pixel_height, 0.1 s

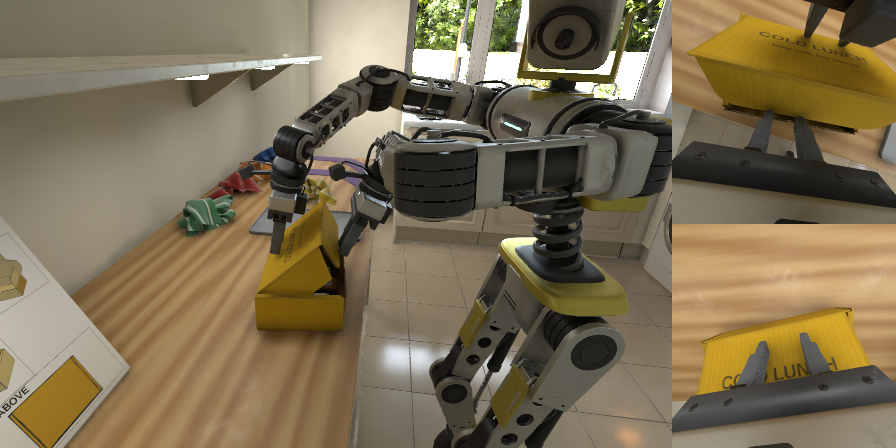R -114 371 748, -18 98 0, -1 0 100, 44. L 26 356 711, -42 91 0, 0 1 100, 30. Base. Camera 487, 1 40 92, 100 -2 0

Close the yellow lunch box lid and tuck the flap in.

R278243112500500499500 L342248122500500500499 B500500500
